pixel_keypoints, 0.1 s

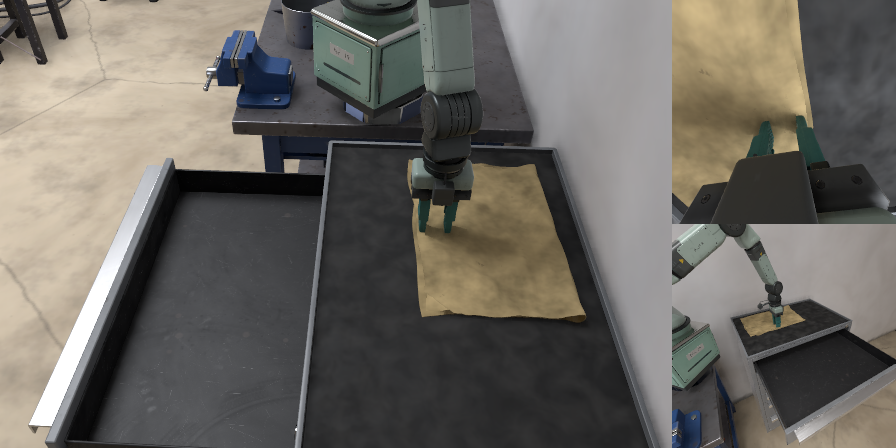R 172 -2 1063, 0 73 68, -100 -3 4, 32. Camera 850, 0 -73 -68

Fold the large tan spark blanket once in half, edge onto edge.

R605418503
